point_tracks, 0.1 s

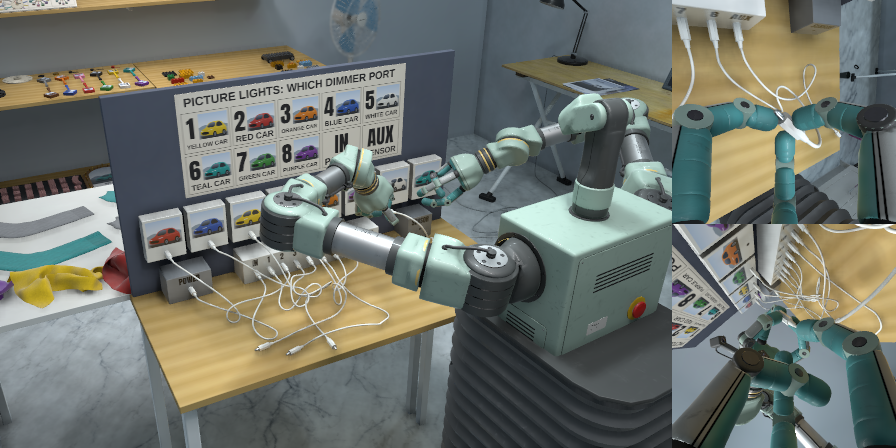R 214 -76 1640, -87 46 17, 28 75 -59, 31, tips 0 28 102, 18 10 147, -18 10 147. L 121 -26 1640, 34 42 84, 41 -87 27, 14, tips 0 16 132, 13 -7 132, -13 -7 132. Base. Camera 924, 0 -88 -47
0: (467.0, 168.9, 1.621)
1: (418.9, 184.6, 1.655)
2: (426.3, 199.6, 1.625)
3: (0.000, 0.028, 0.102)
4: (0.018, 0.010, 0.147)
5: (-0.018, 0.010, 0.147)
10: (369.9, 189.7, 1.539)
11: (387.2, 206.3, 1.645)
12: (381.8, 218.5, 1.635)
13: (0.000, 0.016, 0.132)
14: (0.013, -0.007, 0.132)
15: (-0.013, -0.007, 0.132)
base: (0.000, 0.000, 0.000)

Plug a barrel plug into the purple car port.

0: (463.1, 173.8, 1.613)
1: (414.3, 188.4, 1.645)
2: (421.6, 203.6, 1.614)
5: (-0.019, 0.010, 0.147)
10: (363.3, 191.9, 1.546)
11: (385.1, 206.5, 1.648)
12: (379.7, 217.7, 1.643)
13: (0.000, 0.014, 0.131)
14: (0.012, -0.005, 0.131)
15: (-0.013, -0.005, 0.131)
